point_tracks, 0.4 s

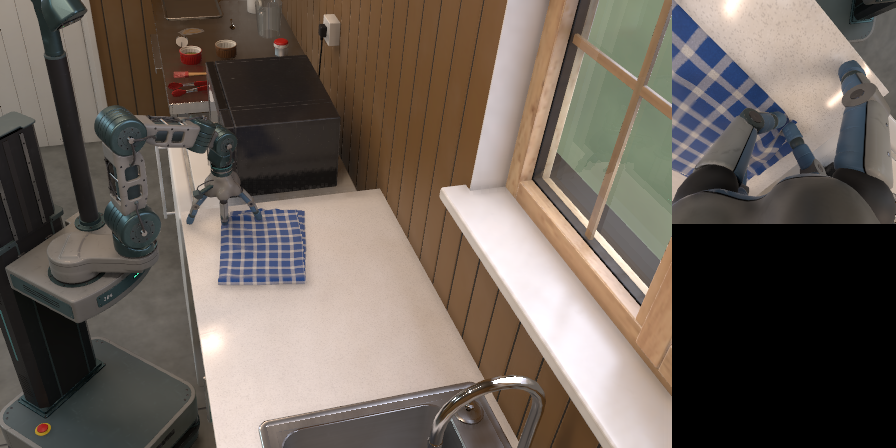R -322 -18 2009, -5 79 61, -17 -61 78, 0, tips 0 -9 158, 97 0 156, 0 10 158, -98 0 156. Camera 1250, 5 -79 -61
0: (221.5, 182.5, 1.936)
1: (223.6, 219.0, 2.001)
2: (223.3, 214.7, 2.017)
3: (0.000, -0.009, 0.158)
4: (0.097, 0.000, 0.156)
5: (0.000, 0.010, 0.158)
6: (-0.098, 0.000, 0.156)

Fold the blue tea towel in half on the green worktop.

0: (222.5, 179.6, 1.930)
1: (224.5, 216.4, 1.995)
2: (224.2, 212.2, 2.011)
3: (0.000, 0.003, 0.152)
5: (0.000, -0.007, 0.148)
6: (-0.097, 0.000, 0.156)
